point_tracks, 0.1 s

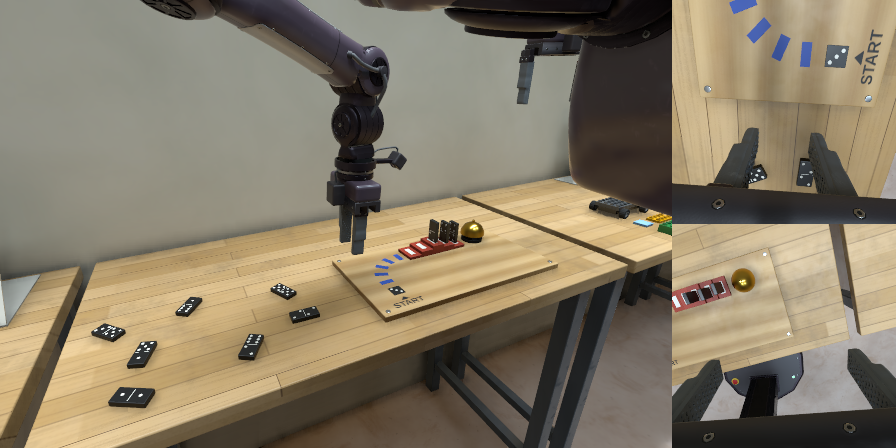R 419 -250 697, 3 93 38, 98 -11 19, 110. L 28 32 649, -3 93 37, 38 35 -86, 44. Base. Camera 379, -2 -93 -38
0: (562.0, 26.1, 0.652)
1: (519.9, 96.8, 0.684)
2: (576.9, 94.4, 0.709)
10: (353.5, 176.2, 0.605)
11: (357.8, 247.7, 0.622)
12: (343.3, 233.8, 0.676)
base: (0.000, 0.000, 0.000)

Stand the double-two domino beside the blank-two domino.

0: (561.9, 26.0, 0.652)
1: (519.8, 96.8, 0.684)
2: (576.8, 94.3, 0.709)
10: (354.3, 184.1, 0.599)
11: (348.0, 256.9, 0.608)
12: (334.3, 242.2, 0.663)
base: (0.000, 0.000, -0.001)
